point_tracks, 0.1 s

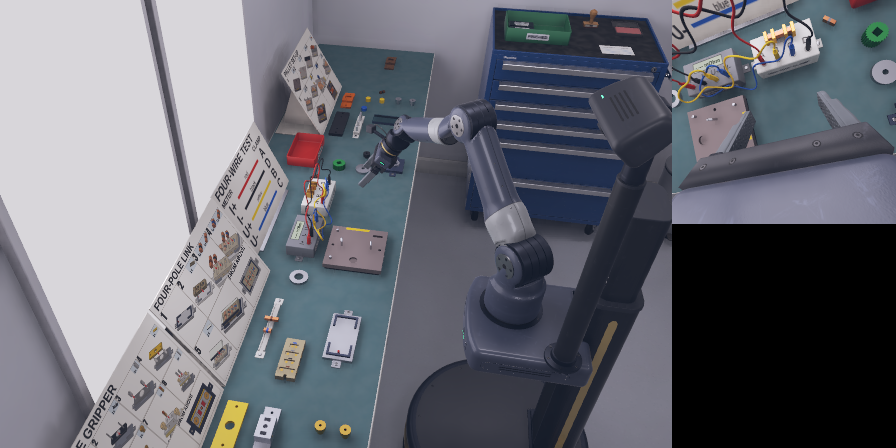R 95 -162 1997, -54 56 63, 20 -64 74, 92. Base. Camera 1335, 0 -76 -65
0: (386.4, 149.5, 1.922)
1: (361.5, 183.2, 1.956)
2: (367.1, 163.2, 2.039)
base: (0.000, 0.000, 0.000)

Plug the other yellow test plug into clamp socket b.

0: (390.5, 147.5, 1.914)
1: (366.2, 182.7, 1.946)
2: (371.9, 161.4, 2.035)
